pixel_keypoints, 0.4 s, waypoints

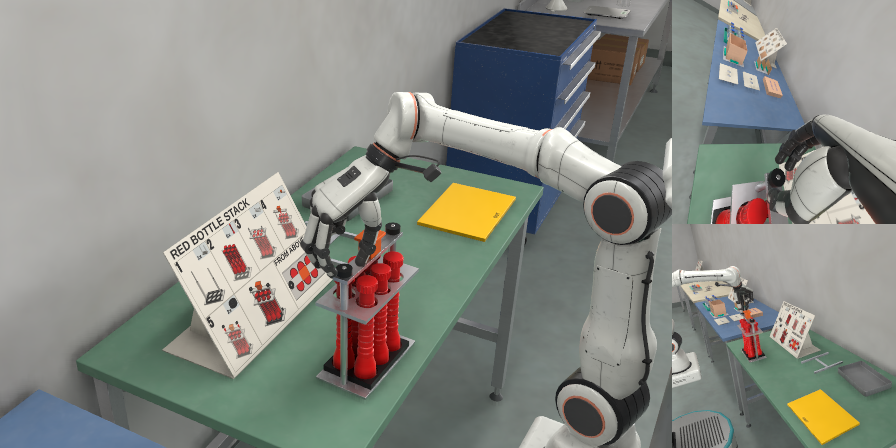R 16 69 1399, 0 86 51, -92 19 -33, 41, tips 21 35 176, 34 97 178, 9 97 177, -14 57 93, -31 55 85. Base. Camera 1052, 0 -87 -49

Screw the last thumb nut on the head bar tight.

R507472503515547509501567494t500500500i500500500m500500500r500500500l500500500 B500500500
